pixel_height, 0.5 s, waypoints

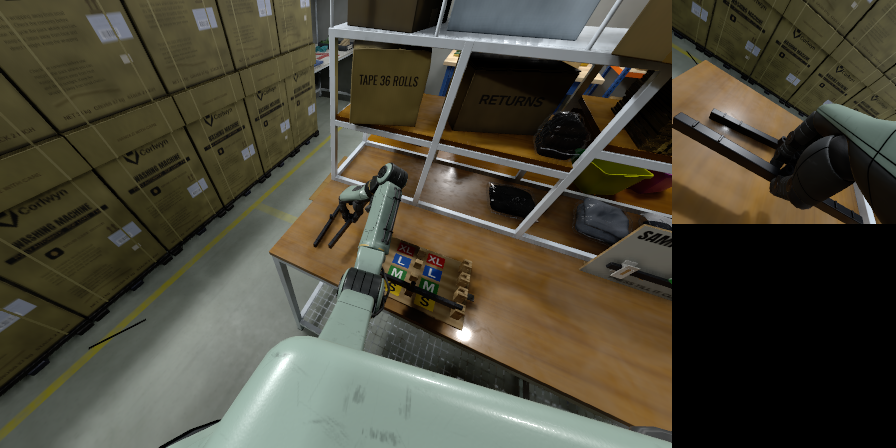R 56 639 614, 1 100 1, -80 0 60, 6, tips 19 41 149, 31 65 151, 8 67 150, -13 49 72. Base. Head -75 48. Camera 725, 0 74 67, 100 0 0

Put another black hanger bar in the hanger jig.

R368217113500541499494t503521493i497488496m499491496r500501497 B500500500
